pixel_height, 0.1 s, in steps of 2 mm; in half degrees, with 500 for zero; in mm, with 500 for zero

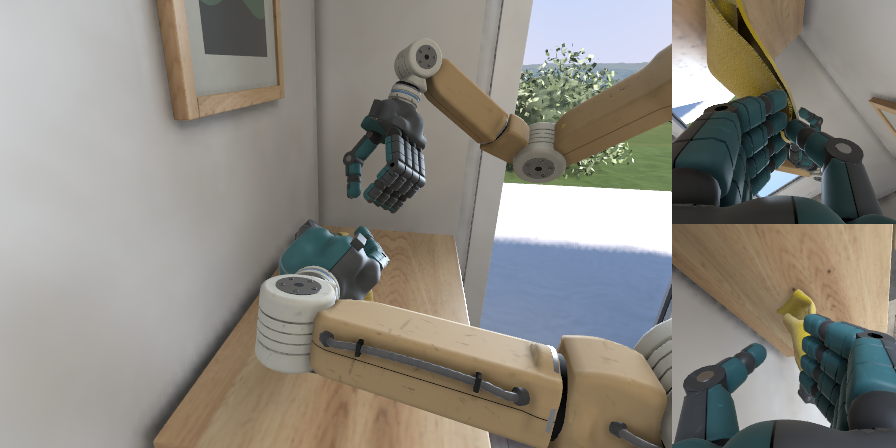R 67 229 737, -35 88 -33, 72 2 -69, 46, tips 0 -37 181, 43 34 184, 14 34 184, -14 34 184, -43 34 184. L 5 277 568, 17 19 97, -72 -64 25, 0, tips 0 15 181, 43 -7 184, 14 -7 184, -14 -7 184, -43 -7 184. Camera 1423, 0 38 93, 100 0 0

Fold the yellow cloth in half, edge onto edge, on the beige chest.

R374194593476527484501t500500500i500500500m500500500r500500500l500500500 L339243583502509526500t500489496i500505498m500505498r500505498l500505498
